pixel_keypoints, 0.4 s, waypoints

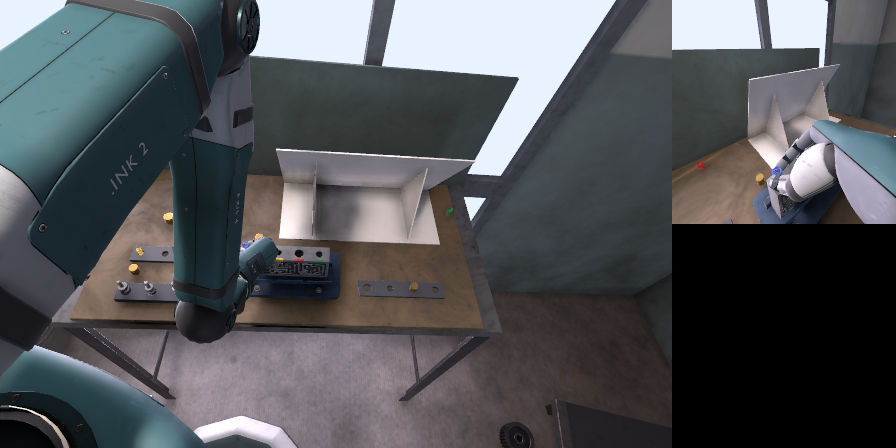R -178 46 713, -45 -9 89, 84 -39 38, 1, tips 15 36 124, 16 60 125, 7 44 63. Base. Camera 1638, 9 -59 -80

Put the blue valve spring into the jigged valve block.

R442566507423548511431544507t501509497i502491497m500500500
